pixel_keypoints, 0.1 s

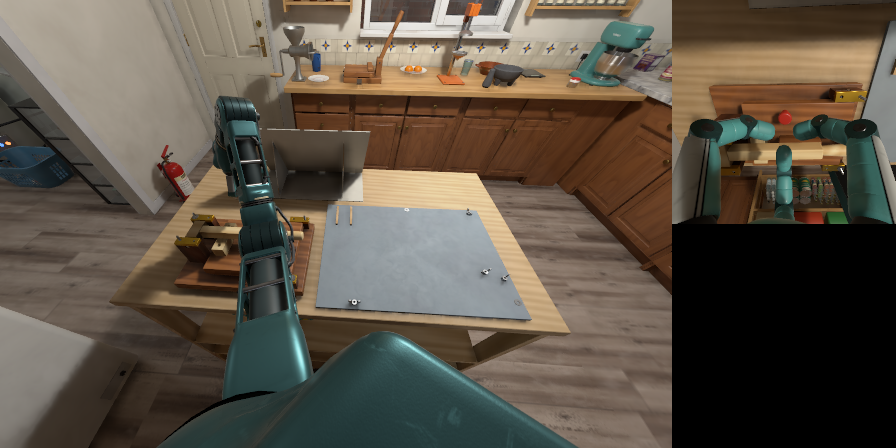R -257 -94 645, -1 66 75, 82 43 -38, 24, tips 0 -20 136, 18 10 136, -17 10 136. Base. Head -56 48. Camera 600, 0 -67 -74

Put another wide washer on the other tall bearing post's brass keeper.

R423393511428442515440453506t500500500i500500500m500500500 B500500500
